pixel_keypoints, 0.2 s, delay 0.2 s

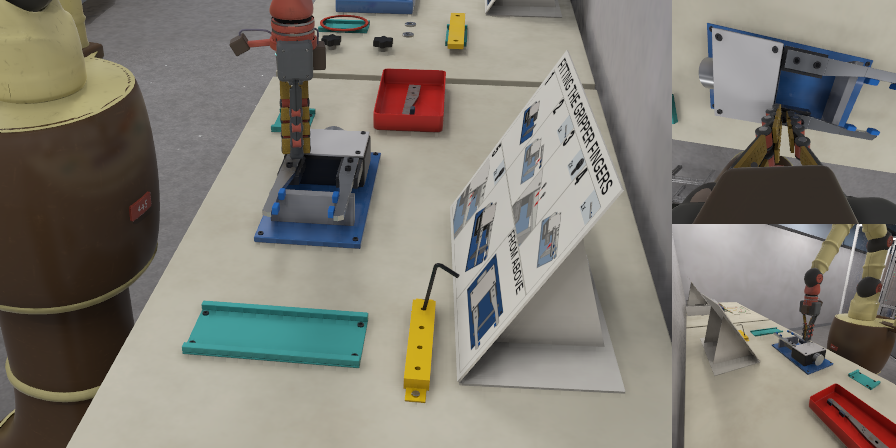R -62 -125 1410, 0 86 50, 9 50 -86, 8. Base. Camera 691, -1 -86 -50

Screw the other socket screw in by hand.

R457275498462378497456386500 B500500500
